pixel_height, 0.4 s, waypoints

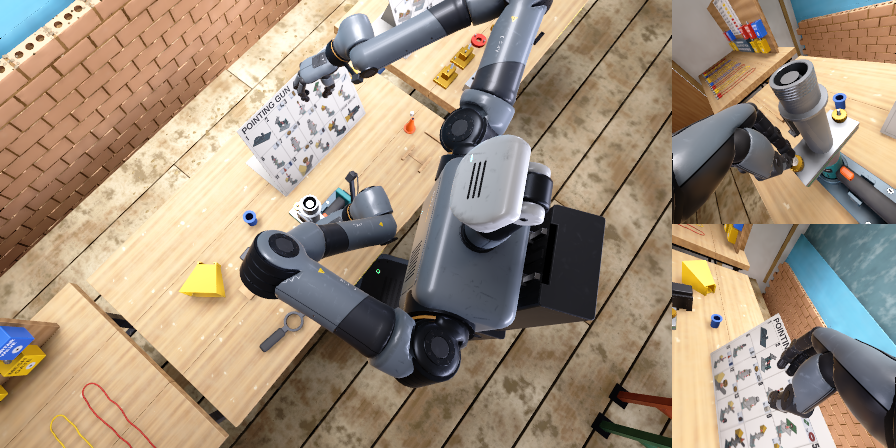R -55 968 665, 0 100 0, -100 0 -7, 33, tips 17 22 123, 26 72 125, 6 72 124, -13 40 67. L -25 1092 320, -6 98 17, 87 -3 49, 0, tips 15 -41 123, 24 -49 124, 6 -44 65, -13 -41 58. Base. Camera 1302, 0 96 29, 100 0 0

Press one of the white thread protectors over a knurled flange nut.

R315093334500500500501t500500500i500500500m500500500r500500500 L326227223500500500501t503489496i499513494m500499498r500499499 B500500500
